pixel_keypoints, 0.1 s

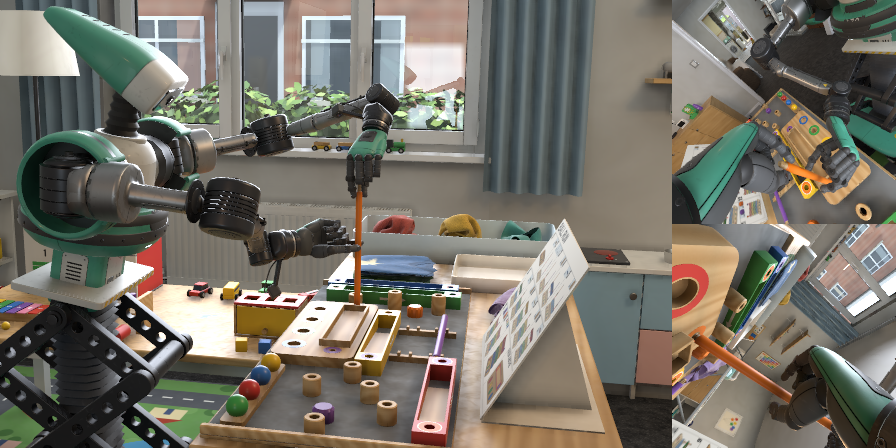R 44 48 1769, 99 1 -15, 15 -19 97, 20, tips 15 22 124, 15 71 125, 7 43 74, -10 40 66, -22 39 59. L 50 -71 1743, -1 98 19, 37 -17 91, 0, tips 7 -37 124, 24 -55 125, 7 -45 70, -10 -42 62, -22 -41 56. Base. Camera 549, 1 -98 -19

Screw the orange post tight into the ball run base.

R466529500518535498520528502t500499500i500499500m500500500r500500500l500500500 L523368500t496502499i504499499m500500500r500500500l500500500 B500500500
